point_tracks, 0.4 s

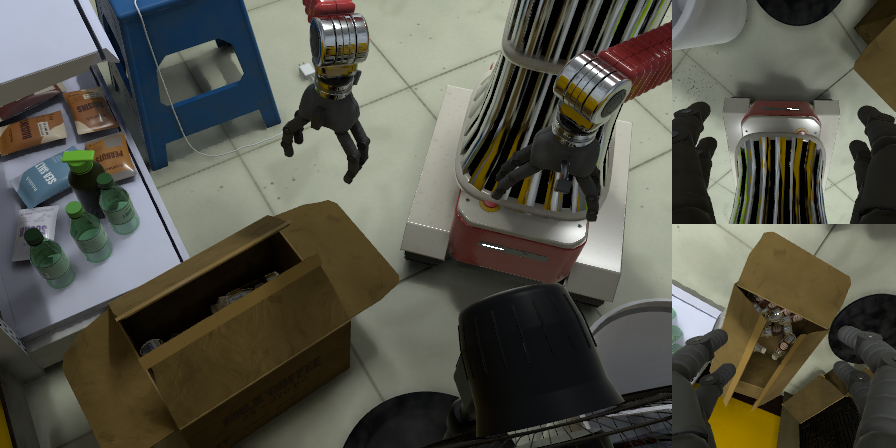R -21 -115 1144, -11 64 76, 89 41 -22, 99, tips 18 -58 147, 18 57 147, -18 57 147, -18 -57 147. L 335 -46 1067, 1 56 83, -96 -24 17, 126, tips 18 74 147, 18 -74 147, -18 -74 147, -18 74 147. Camera 1407, -1 -56 -83
0: (329.8, 101.4, 1.053)
1: (292.5, 142.4, 1.157)
2: (353.6, 169.3, 1.131)
3: (0.018, -0.058, 0.147)
4: (0.018, 0.057, 0.147)
5: (-0.018, 0.057, 0.147)
6: (-0.018, -0.057, 0.147)
10: (565.9, 144.7, 0.967)
11: (499.3, 183.5, 1.079)
12: (591.7, 204.5, 1.054)
13: (0.018, 0.074, 0.147)
14: (0.018, -0.074, 0.147)
15: (-0.018, -0.074, 0.147)
16: (-0.018, 0.074, 0.147)

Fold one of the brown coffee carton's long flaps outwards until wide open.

0: (326.0, 121.4, 1.015)
1: (283.3, 161.1, 1.112)
2: (331.6, 197.8, 1.080)
3: (0.018, -0.054, 0.147)
4: (0.018, 0.050, 0.147)
5: (-0.018, 0.050, 0.147)
6: (-0.018, -0.050, 0.147)
10: (566.1, 144.5, 0.967)
11: (499.4, 183.3, 1.079)
12: (591.8, 204.3, 1.055)
